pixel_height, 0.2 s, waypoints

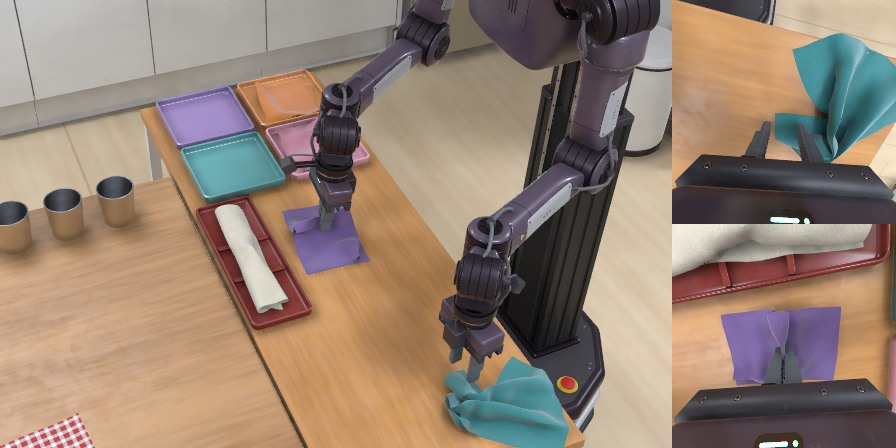R 10 1302 1454, -11 99 -2, -31 -2 95, 3. L 247 1301 1104, 0 100 0, 52 1 -86, 38. Base. Camera 1339, 2 67 74, 100 -3 0

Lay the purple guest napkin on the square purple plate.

R322206069503500507501 L464364038500500500500 B500500500
